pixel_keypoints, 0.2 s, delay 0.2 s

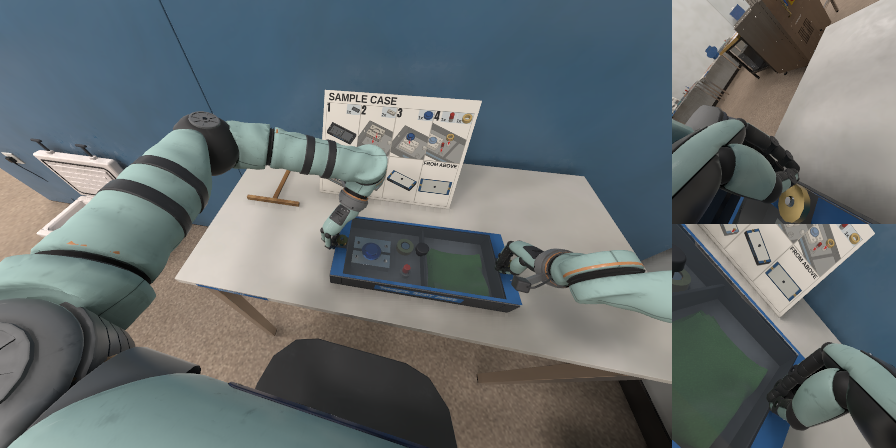R 376 101 509, 2 59 81, 15 -80 58, 0, tips 12 37 102, 17 41 105, 4 40 103. L -5 42 564, 2 59 80, 66 -61 44, 0, tips 14 -40 101, 18 -46 104, 4 -42 103. Base. Head 14 49. Camera 1401, -2 -59 -80

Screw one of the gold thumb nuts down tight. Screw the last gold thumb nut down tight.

R700524507663570507664560505t503512494i499488494m500497498 L497478501501521499494526503t498504504i499503501m500500503 B500500500
